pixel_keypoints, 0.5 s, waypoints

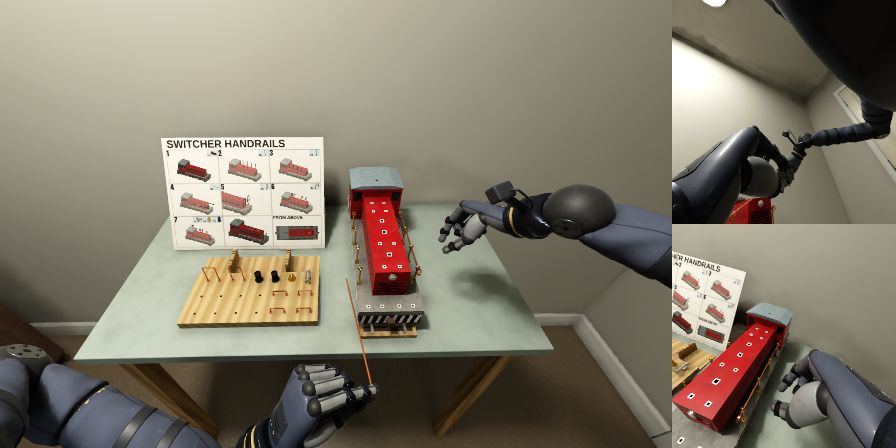R 221 36 567, -43 66 62, -2 -69 72, 4, tips 15 32 125, 16 60 125, 6 43 74, -10 40 66, -21 39 59. L 43 224 376, 94 -16 31, 0 89 45, 0, tips 15 -42 124, 17 -51 125, 6 -45 62, -10 -43 56, -22 -42 51. Base. Camera 1375, 0 -76 -65

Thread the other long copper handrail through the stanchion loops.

R653462499610532499607519499t500500499i500500500m500500499r500500500l500500500 L443790521533759500534746500t501490496i502508496m500500500r500501500l500500500 B500500500
